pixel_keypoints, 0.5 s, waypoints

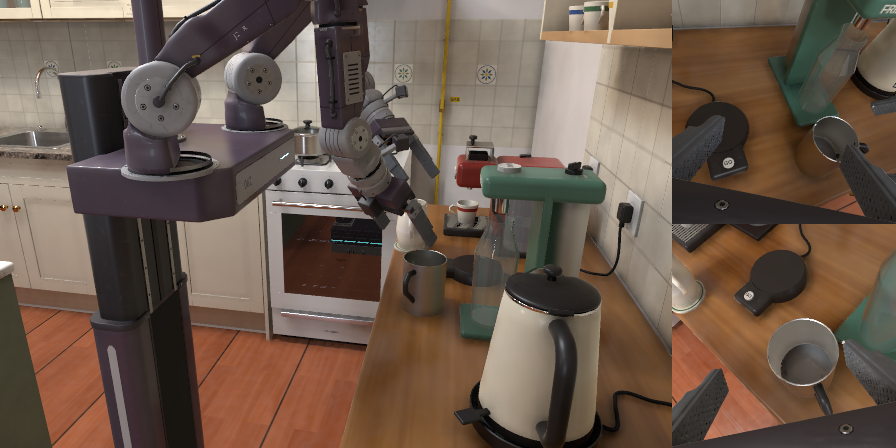R 136 11 1019, 46 58 67, 67 27 -70, 110. L 181 -109 1151, 51 82 -28, -68 18 -71, 110. Camera 535, 0 -94 -34

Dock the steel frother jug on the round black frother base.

R538458372545510386596548356 L562413448555496463603481439
